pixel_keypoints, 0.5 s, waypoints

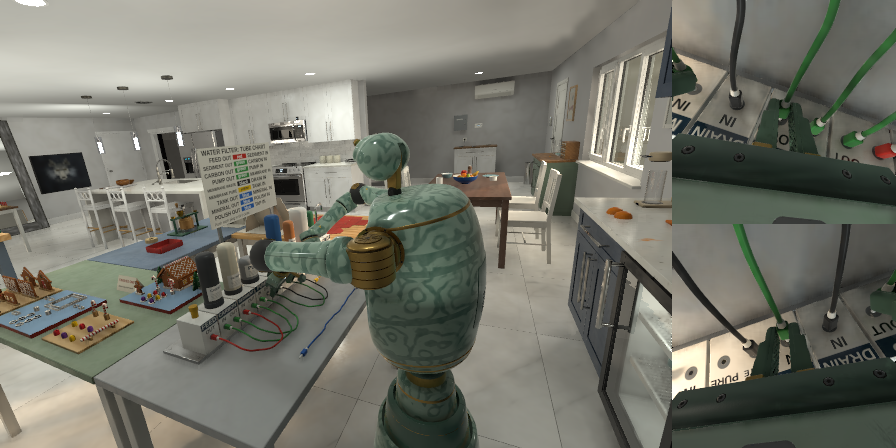R -197 237 1364, -44 83 34, -43 13 -89, 13. L -248 274 1259, -32 76 57, -40 43 -81, 13. Base. Camera 654, -8 -96 -27

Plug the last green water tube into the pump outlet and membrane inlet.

R462546504453578500450580509 L441569505433602509436598500 B500500500
